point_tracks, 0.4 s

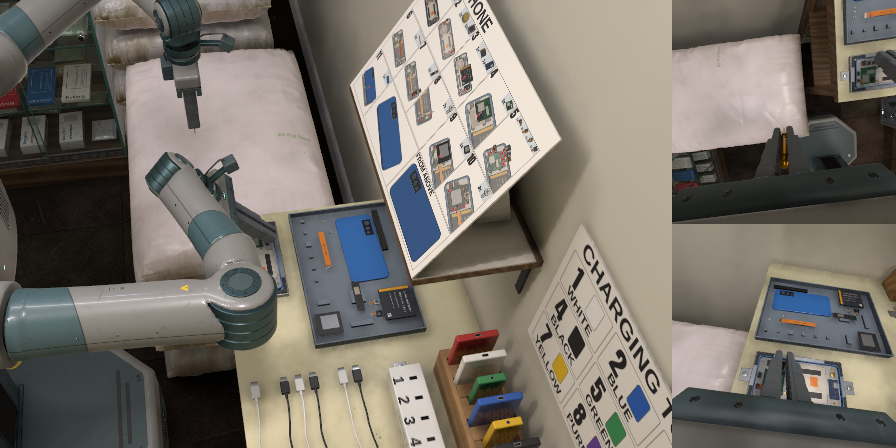R -136 19 1468, 59 39 71, 20 78 -60, 8. L -297 -218 1524, -5 62 79, 22 77 -60, 10. Base. Camera 1219, 5 -62 -79
0: (225.4, 208.1, 1.383)
1: (266.2, 226.9, 1.476)
2: (268.2, 237.8, 1.460)
10: (185.6, 73.4, 1.430)
11: (192.9, 123.3, 1.515)
12: (191.5, 113.2, 1.533)
base: (0.000, 0.000, 0.000)

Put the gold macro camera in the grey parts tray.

0: (247.0, 216.3, 1.370)
1: (287.0, 234.8, 1.463)
2: (289.1, 245.6, 1.446)
10: (185.7, 73.4, 1.430)
11: (192.7, 121.6, 1.518)
12: (191.7, 115.0, 1.530)
